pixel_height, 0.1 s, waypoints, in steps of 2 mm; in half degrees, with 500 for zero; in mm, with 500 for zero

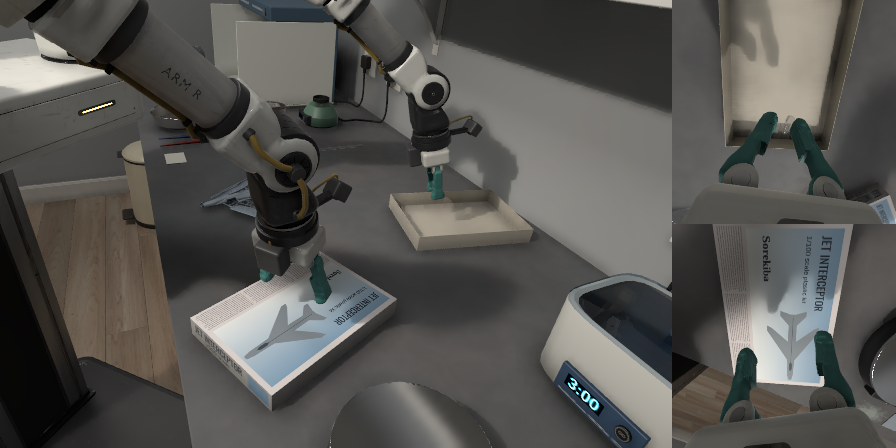R -27 359 436, 9 98 19, 89 1 -45, 64. L 215 373 749, 26 97 2, 6 0 -100, 15. Camera 1215, 4 53 85, 100 -7 0

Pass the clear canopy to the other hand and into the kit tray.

R294279429 L434189419500500500495
